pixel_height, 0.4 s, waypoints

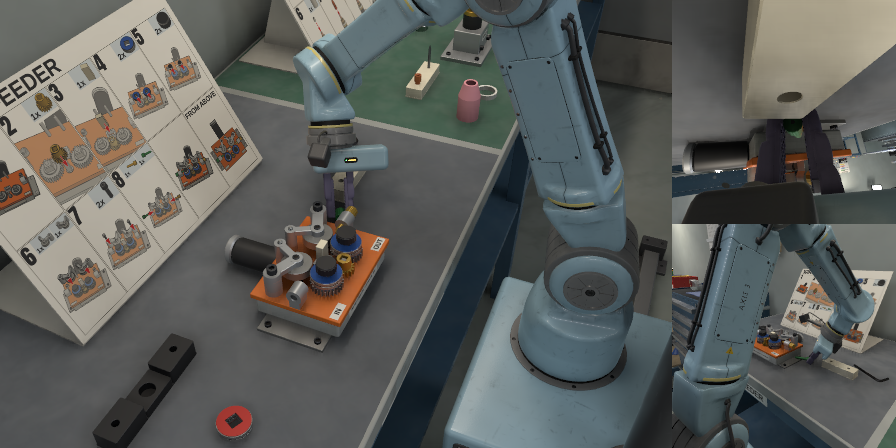R -19 679 807, 3 85 -52, 100 0 7, 14. Camera 698, -2 66 75, 100 3 0

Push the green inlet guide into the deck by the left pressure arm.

R333181059500500500486
